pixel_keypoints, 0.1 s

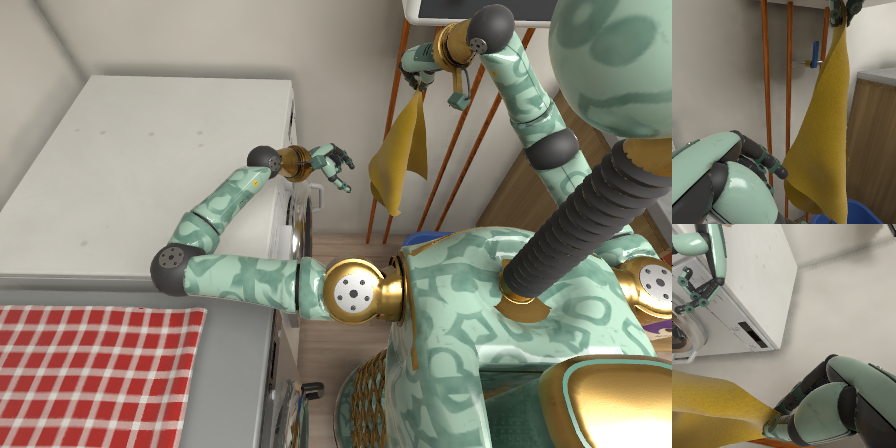R 152 -253 646, 25 15 96, -85 -44 29, 0, tips 13 34 105, 14 45 106, 5 38 53. L 26 -98 720, 68 49 54, -15 82 -55, 32, tips 12 -9 105, 12 -70 105, 5 -37 62. Camera 1439, 2 -56 -83

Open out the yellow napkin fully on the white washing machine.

R595245501595307504582302504t502520491i504480491m500500500 L469373500510443498514411503t500501500i500500500m500500500
